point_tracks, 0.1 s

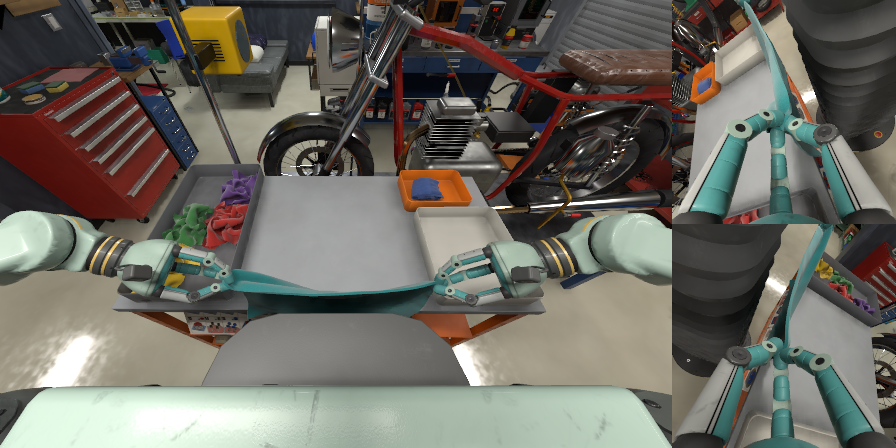R 196 110 420, -82 35 45, 0 -79 61, 0, tips 0 -10 148, -5 4 143, -8 0 147. L -210 108 422, 82 35 46, 0 79 -61, 4, tips 0 6 147, 11 0 147, -3 -11 145. Base. Head 0 52. Camera 1532, 0 -61 -79
0: (515.7, 264.7, 0.365)
1: (441.4, 286.9, 0.414)
2: (438.3, 276.6, 0.426)
3: (0.000, -0.010, 0.148)
4: (-0.005, 0.004, 0.143)
5: (-0.008, 0.000, 0.147)
10: (147.0, 263.4, 0.367)
11: (221.6, 286.6, 0.414)
12: (225.4, 274.7, 0.429)
13: (0.000, 0.006, 0.147)
14: (0.011, 0.000, 0.147)
15: (-0.003, -0.011, 0.145)
base: (0.000, 0.000, 0.000)
head: (-0.002, 0.907)

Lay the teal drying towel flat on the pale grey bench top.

0: (515.1, 266.6, 0.367)
1: (445.0, 301.6, 0.400)
2: (434.6, 266.8, 0.442)
3: (0.000, 0.025, 0.123)
4: (-0.031, -0.018, 0.112)
5: (0.031, -0.018, 0.109)
10: (147.2, 265.6, 0.368)
11: (219.9, 293.8, 0.409)
12: (227.0, 271.8, 0.436)
13: (0.000, -0.017, 0.133)
14: (-0.018, 0.011, 0.126)
15: (0.018, 0.011, 0.125)
base: (0.000, 0.000, -0.001)
